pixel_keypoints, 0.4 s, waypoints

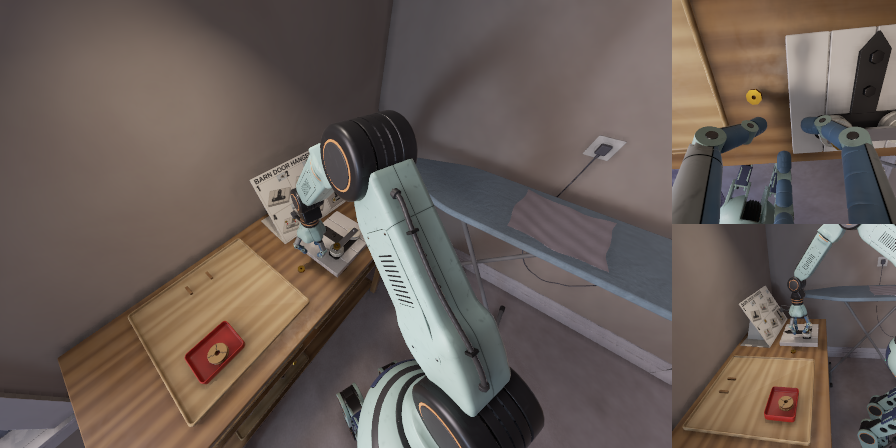R -82 91 819, 0 66 75, 97 -19 17, 45, tips 0 -30 147, 26 15 147, -26 15 146. Base. Camera 790, 0 -66 -75

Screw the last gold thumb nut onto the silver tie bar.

R461513489458551480472537501t500499500i500500500m500500500 B500500500
